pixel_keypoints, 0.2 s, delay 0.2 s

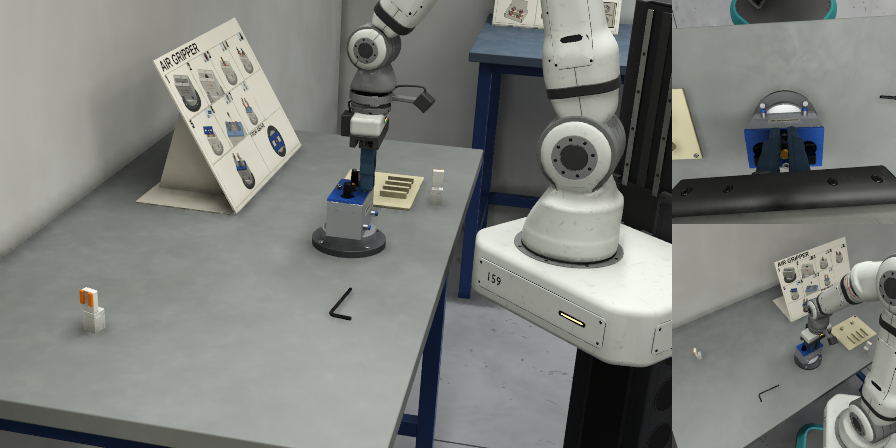R 51 -70 1692, -4 93 38, -19 37 -91, 8. Base. Camera 681, 4 -93 -37

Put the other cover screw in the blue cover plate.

R533330499534435494523437503 B500500500
